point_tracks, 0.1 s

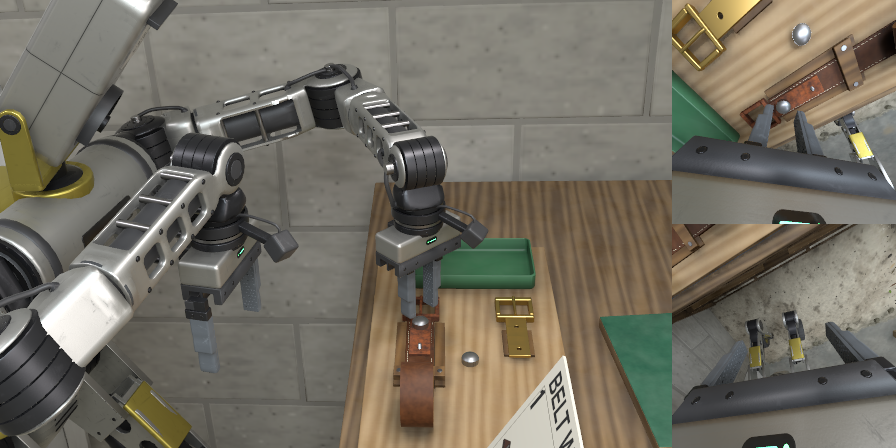R -120 121 1041, 6 87 48, -31 48 -82, 110. L 114 106 1237, 6 87 48, -78 34 -52, 30. Camera 764, -6 -87 -48
0: (217.7, 237.9, 0.983)
1: (252.2, 297.7, 1.095)
2: (206.4, 363.0, 0.988)
10: (417.5, 223.9, 1.179)
11: (404.8, 308.2, 1.224)
12: (432.1, 293.9, 1.250)

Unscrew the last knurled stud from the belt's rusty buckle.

0: (217.8, 238.0, 0.983)
1: (252.3, 297.8, 1.095)
2: (206.5, 363.1, 0.988)
10: (417.6, 226.6, 1.181)
11: (404.9, 310.7, 1.226)
12: (432.1, 296.4, 1.252)
